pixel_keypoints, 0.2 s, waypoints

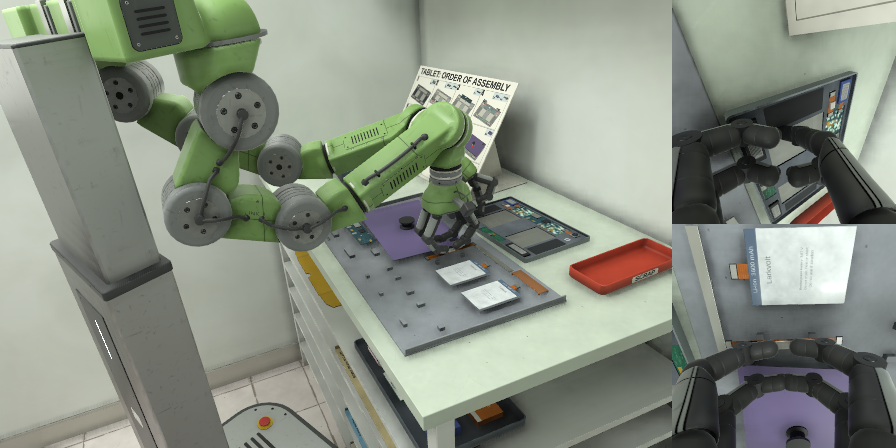R 224 47 998, 11 87 48, -94 26 -24, 10, tips 18 -12 131, 18 13 132, -18 6 129, -18 -5 129. L 331 -30 1134, 61 71 35, 78 -62 -10, 0, tips 0 0 147, 18 -11 108, -18 -11 108, -18 11 108. Base. Camera 540, -12 -89 -45

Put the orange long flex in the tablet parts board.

R609457503614535502605539504t500512492i500482488m500487492r500513491 L614431507644486508637493508t503504503i500500500m500500500r500500501 B500500500
